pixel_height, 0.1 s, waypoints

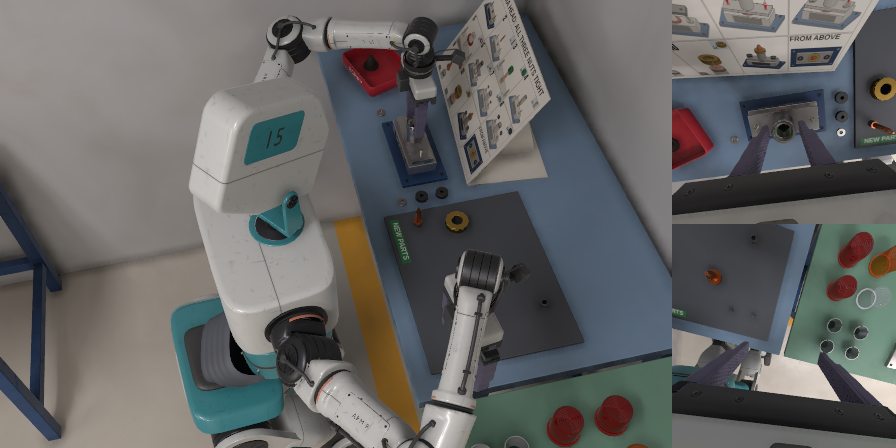R 173 1252 631, 0 100 0, 32 0 -95, 128. L 126 1330 1260, -1 100 0, 20 1 -98, 54. Base. Camera 1425, -4 81 59, 100 4 0

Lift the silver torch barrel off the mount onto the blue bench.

R463350173 L414126079499500499500 B500500500
